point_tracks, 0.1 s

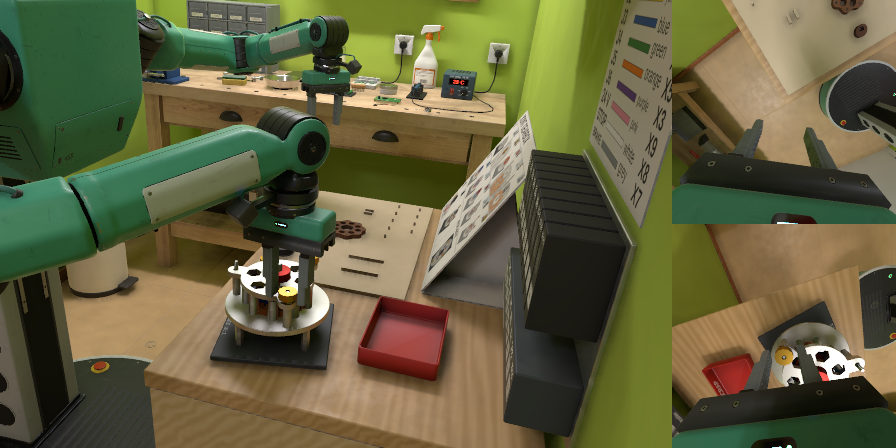R -65 90 743, -6 92 39, -92 -20 33, 37. L -29 -254 1353, -6 91 41, -84 17 -52, 60. Camera 503, 6 -91 -41
0: (289.2, 207.3, 0.695)
1: (306.0, 294.9, 0.733)
2: (268.1, 284.5, 0.752)
10: (325.8, 70.1, 1.305)
11: (309.1, 121.3, 1.333)
12: (336.8, 118.8, 1.374)

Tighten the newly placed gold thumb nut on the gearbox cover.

0: (288.9, 206.9, 0.696)
1: (304.5, 294.1, 0.734)
2: (269.4, 284.5, 0.752)
10: (325.9, 70.1, 1.305)
11: (309.1, 121.3, 1.333)
12: (336.8, 118.8, 1.374)
